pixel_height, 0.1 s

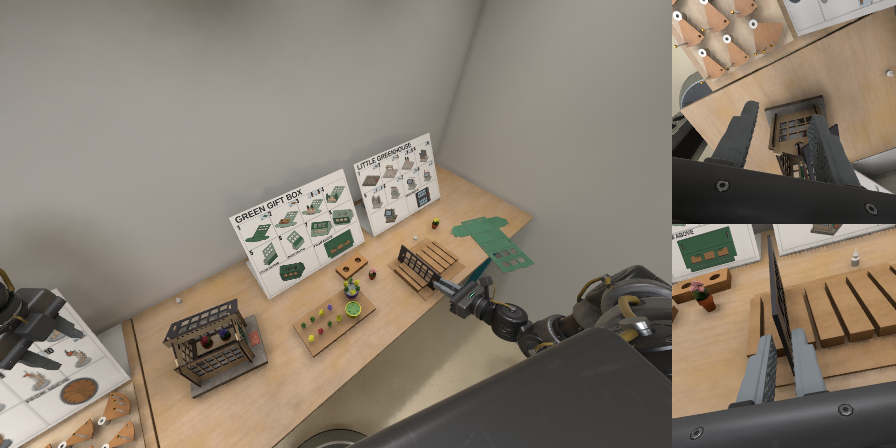R 334 736 451, -56 34 75, 80 0 60, 15. L -501 500 171, 0 100 0, 4 0 100, 44. Base. Head -20 46. Camera 795, 0 72 70, 100 0 0

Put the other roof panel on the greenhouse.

R439283059500500500488 L061347295 B500500500
